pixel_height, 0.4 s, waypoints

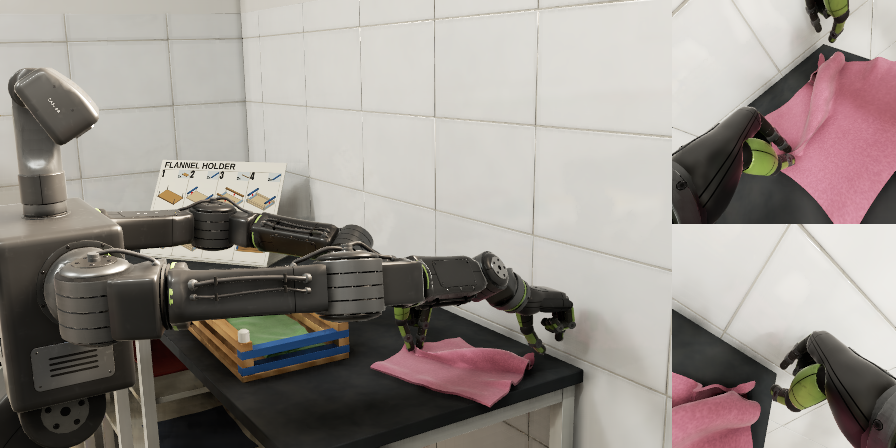R 355 491 1251, 30 94 17, 82 -34 46, 14, tips 15 26 124, 15 68 125, 7 43 74, -10 40 66, -21 39 59. L 132 526 1351, 6 99 -9, -93 2 -37, 0, tips 14 -37 126, 16 -54 126, 7 -45 63, -10 -43 56, -22 -42 51. Base. Camera 549, -1 21 98, 100 3 0

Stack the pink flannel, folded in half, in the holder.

R508347059481476528510t500492500i500507500m500500500r500500500l500500500 L415342023t501483494i502515495m500500500r500500499l501501500
